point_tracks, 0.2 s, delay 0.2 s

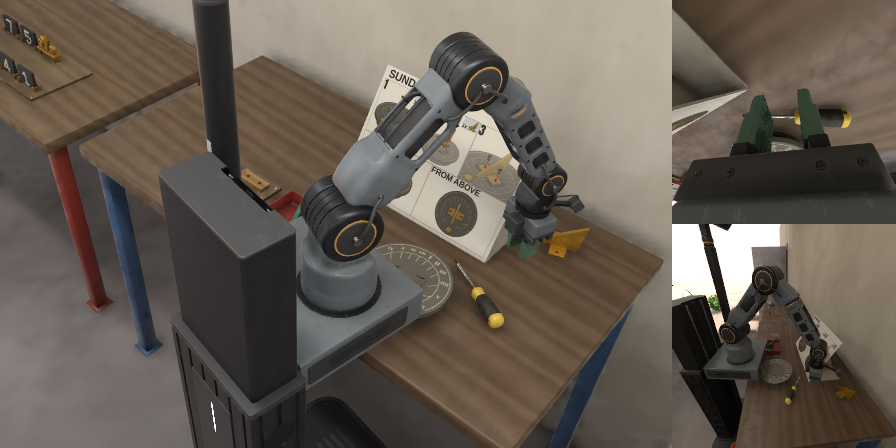R 384 45 1514, -3 73 68, 45 62 -65, 29. Base. Camera 1982, 3 -74 -67
0: (533.3, 200.7, 1.432)
1: (513.6, 237.1, 1.530)
2: (528.0, 252.2, 1.498)
base: (0.000, 0.000, 0.000)

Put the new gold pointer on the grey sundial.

0: (577.8, 207.1, 1.433)
1: (558.7, 243.1, 1.530)
2: (567.4, 258.6, 1.497)
